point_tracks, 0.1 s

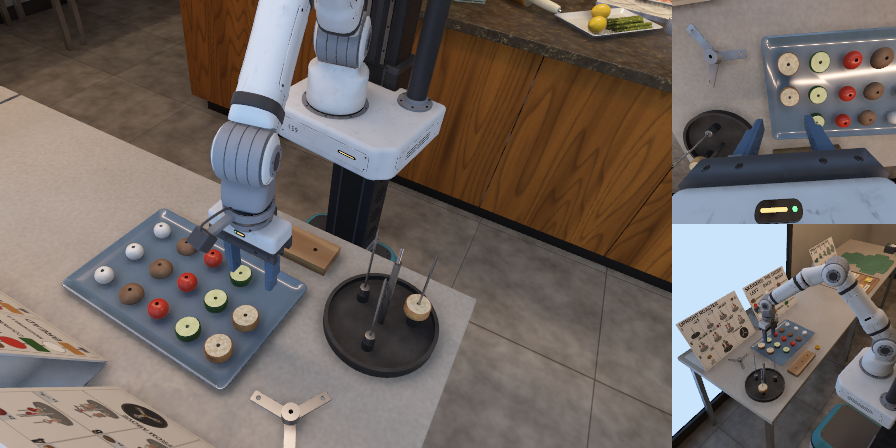R -129 74 716, -9 71 70, -87 -40 29, 58. Base. Camera 708, 10 -71 -70
0: (248.9, 215.1, 0.632)
1: (272.5, 281.9, 0.705)
2: (231.3, 260.6, 0.727)
base: (0.000, 0.000, 0.000)

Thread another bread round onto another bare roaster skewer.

0: (238.8, 238.4, 0.665)
1: (262.2, 300.2, 0.737)
2: (223.0, 279.2, 0.759)
